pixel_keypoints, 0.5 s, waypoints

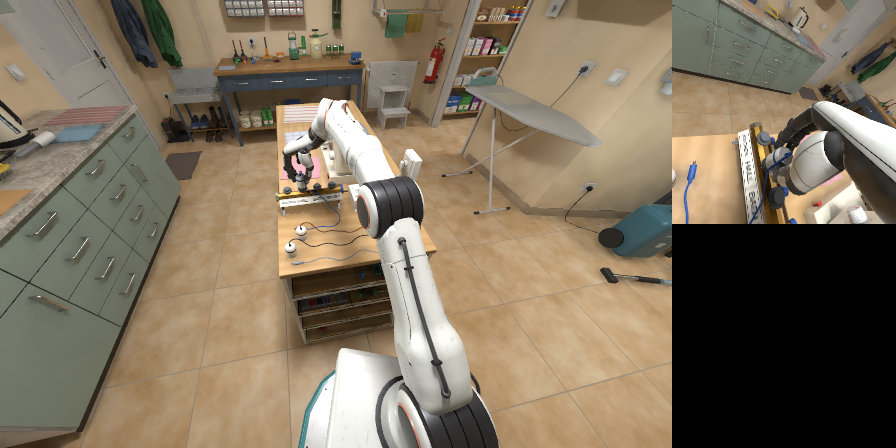R -141 -184 894, 0 67 74, -88 -36 33, 29, tips 22 40 176, 35 89 178, 9 91 178, -14 61 79, -31 59 72. Camera 686, 0 -68 -74

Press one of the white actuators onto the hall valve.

R461393507468434509461431503t503535488i496482494m499482493r500500499l501500501
